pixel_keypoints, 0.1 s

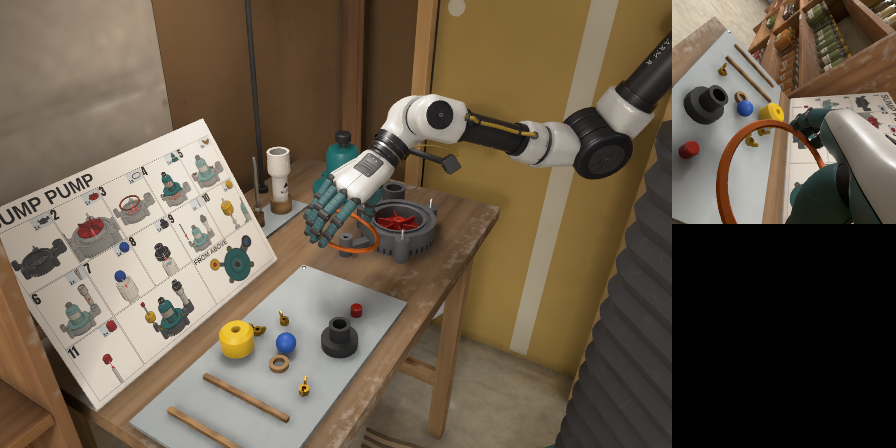R 13 13 897, -34 81 48, -57 22 -79, 96, tips 15 -23 117, 21 116 118, 5 117 120, -12 111 119, -28 106 101. Base. Camera 1410, 0 -85 -52

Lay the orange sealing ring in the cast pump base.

R533419500t497503500i500490504m500492502r501497501 B480470506
